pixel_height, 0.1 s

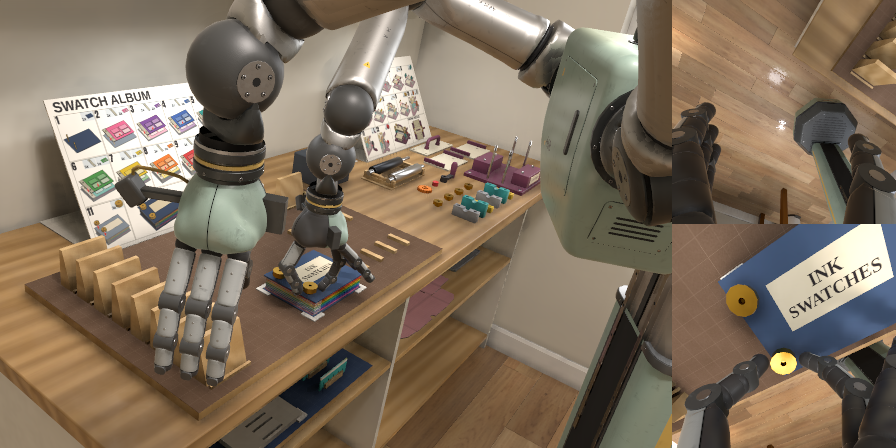R 35 541 891, -1 100 1, 88 0 47, 30, tips 0 -24 145, 23 102 130, 0 23 146, -23 103 129. L -64 341 487, 0 100 0, 16 0 99, 126, tips 0 76 145, 23 -74 147, 0 -74 147, -23 -74 147. Base. Camera 610, 6 43 90, 99 -14 0

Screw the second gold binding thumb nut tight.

R310283069500446500501t500500500i500502499m500500500r500500500 L217313269500500500500 B500500500
